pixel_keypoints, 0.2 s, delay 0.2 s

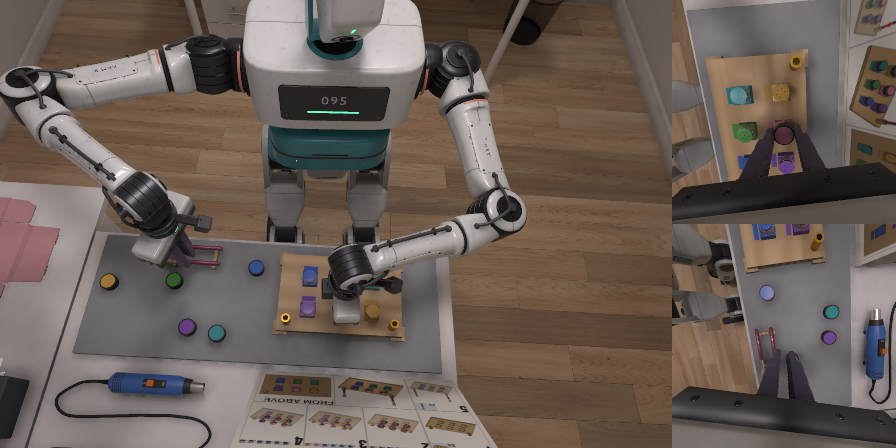R -313 70 903, -5 43 90, -32 85 -43, 13. L 11 183 942, -5 44 90, 3 90 -43, 36. Base. Camera 989, 5 -43 -90

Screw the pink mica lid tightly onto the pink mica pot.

R333513500354538500346559500 L508601507505641509504609505 B500500500
